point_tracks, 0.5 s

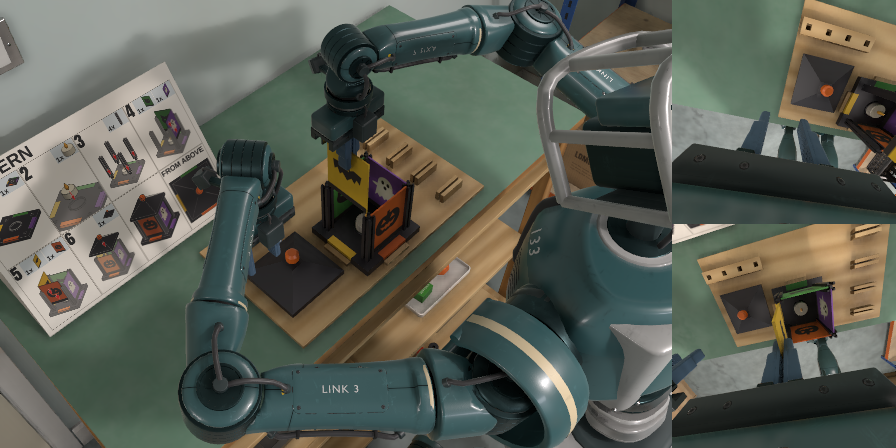R 19 -103 1096, 1 61 79, 70 -57 43, 2. L -114 50 1051, 1 61 79, 71 -56 43, 40. Base. Camera 1050, -1 -61 -79
0: (347.3, 101.5, 1.001)
1: (341.8, 161.9, 1.091)
2: (351.6, 154.5, 1.100)
10: (252.3, 206.4, 0.957)
11: (274.8, 244.8, 1.064)
12: (245.4, 267.7, 1.039)
base: (0.000, 0.000, 0.000)

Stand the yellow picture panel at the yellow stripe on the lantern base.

0: (347.3, 106.2, 1.011)
1: (342.2, 165.4, 1.101)
2: (351.1, 158.7, 1.110)
10: (252.4, 206.2, 0.957)
11: (274.9, 244.7, 1.064)
12: (245.5, 267.5, 1.039)
